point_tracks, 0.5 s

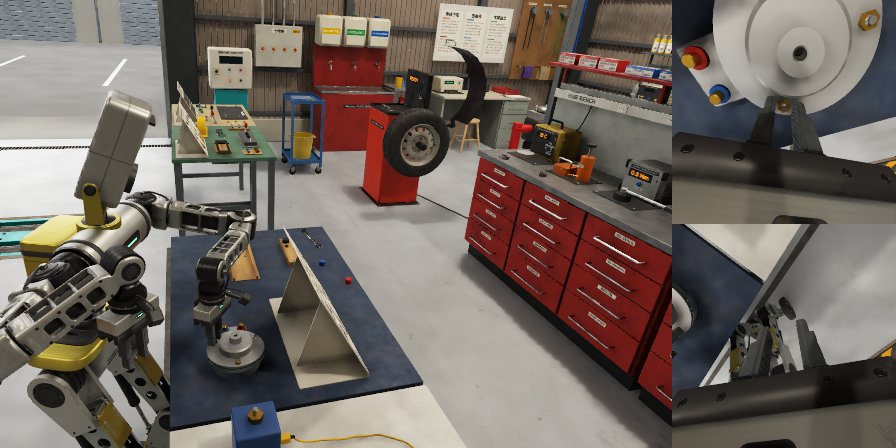R -399 264 950, -6 91 41, -39 35 -85, 29. L -324 303 1272, -6 91 41, -29 38 -88, 20. Base. Camera 886, 6 -91 -41
0: (127.6, 304.9, 0.901)
1: (143.5, 348.4, 0.971)
2: (124.9, 363.1, 0.929)
10: (211.5, 298.8, 1.223)
11: (209.4, 341.4, 1.254)
12: (217.1, 332.6, 1.290)
base: (0.000, 0.000, 0.000)

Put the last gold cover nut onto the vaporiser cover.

10: (211.3, 294.7, 1.218)
11: (209.2, 337.5, 1.249)
12: (217.0, 328.7, 1.285)
